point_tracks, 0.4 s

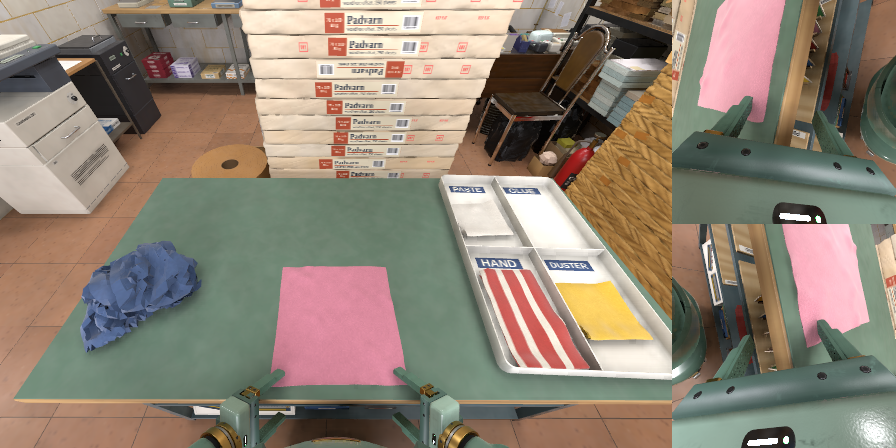R 132 354 563, -50 -6 86, 1 -100 -7, 88. L -119 354 560, 50 -6 86, 0 100 7, 84. Base. Head 0 48. Camera 1455, 0 -67 -74
0: (449.6, 438.2, 0.459)
1: (398.6, 420.2, 0.566)
2: (399.8, 369.8, 0.559)
10: (227.8, 439.6, 0.456)
11: (277.4, 420.2, 0.564)
12: (276.6, 371.7, 0.557)
base: (0.000, 0.000, 0.000)
head: (0.001, 0.836)

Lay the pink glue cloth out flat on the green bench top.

0: (452.5, 449.9, 0.447)
1: (400.3, 425.7, 0.553)
2: (400.9, 382.7, 0.548)
10: (224.8, 451.6, 0.445)
11: (275.6, 426.2, 0.551)
12: (275.2, 384.4, 0.546)
head: (0.000, 0.836)
